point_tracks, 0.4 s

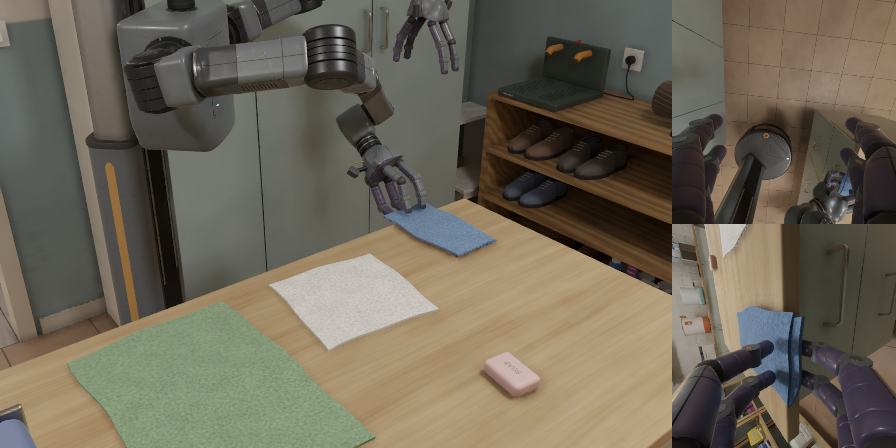R 175 -34 1676, 49 81 -33, -33 51 79, 23, tips 22 -21 176, 22 21 176, -22 25 175, -22 -21 176. L 245 -449 1939, 1 89 46, 66 34 -67, 151, tips 22 88 176, 22 -88 176, -22 -88 176, -22 88 176. Camera 759, -1 -89 -46
0: (383.0, 168.9, 1.715)
1: (412.4, 203.8, 1.659)
2: (405.0, 213.4, 1.693)
3: (0.022, -0.021, 0.176)
4: (0.022, 0.021, 0.176)
5: (-0.022, 0.025, 0.175)
6: (-0.022, -0.021, 0.176)
10: (426.5, 15.0, 1.884)
11: (448.1, 65.7, 1.882)
12: (401.6, 54.0, 1.996)
13: (0.022, 0.088, 0.176)
14: (0.022, -0.088, 0.176)
15: (-0.022, -0.088, 0.176)
16: (-0.022, 0.088, 0.176)

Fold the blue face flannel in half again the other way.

0: (383.5, 166.9, 1.712)
1: (411.5, 203.7, 1.663)
2: (406.3, 210.2, 1.686)
3: (0.022, -0.015, 0.176)
4: (0.022, 0.013, 0.176)
5: (-0.022, 0.018, 0.175)
6: (-0.022, -0.013, 0.176)
10: (426.5, 15.0, 1.884)
11: (448.1, 65.7, 1.882)
12: (401.5, 54.0, 1.996)
